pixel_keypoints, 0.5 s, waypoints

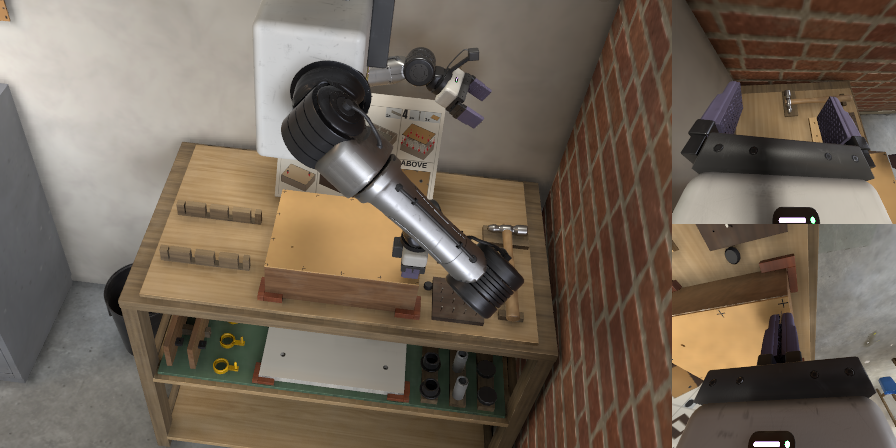R 169 107 1644, -6 69 72, -11 72 -69, 2. L 342 -280 1727, 84 51 19, -30 72 -62, 94. Base. Camera 1416, 5 -69 -73

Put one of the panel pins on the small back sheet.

R580520502573569500572576503 L601283500
